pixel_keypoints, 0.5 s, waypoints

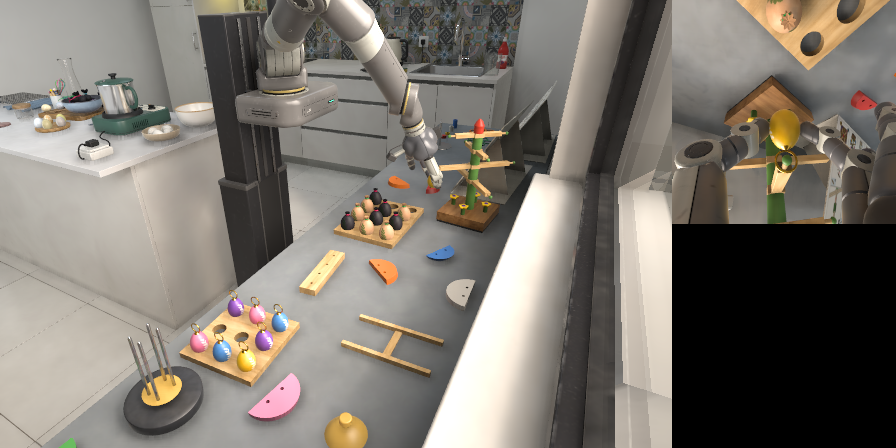R 294 -141 1288, 42 68 60, -20 -58 79, 32, tips 0 -28 175, 30 105 171, 0 27 178, -30 105 171. Base. Camera 1451, -3 -88 -48

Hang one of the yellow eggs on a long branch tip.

R586384502600435506595425497t500503499i500501499m500495499 B500500500
